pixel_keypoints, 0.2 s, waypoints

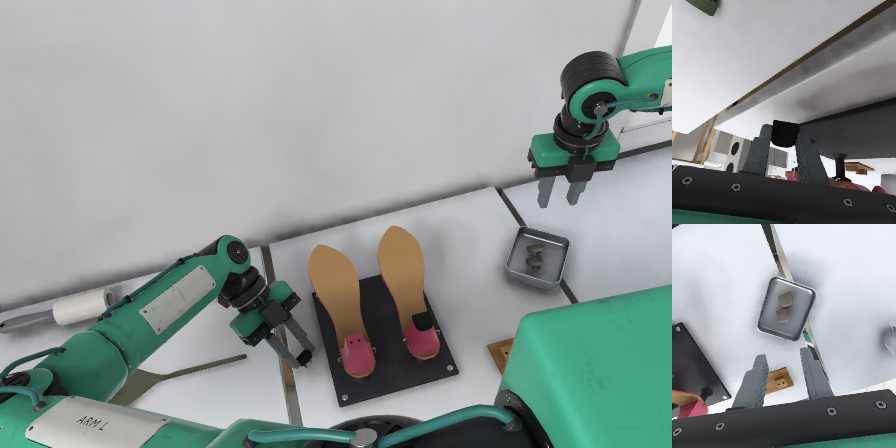R 361 -43 798, 12 65 75, 99 -10 -7, 36. L -62 223 846, 60 78 21, 65 -62 43, 27. Camera 1612, -12 -65 -75

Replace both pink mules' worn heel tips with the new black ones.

R737373500702462500737457500 L416603483465676477456688490
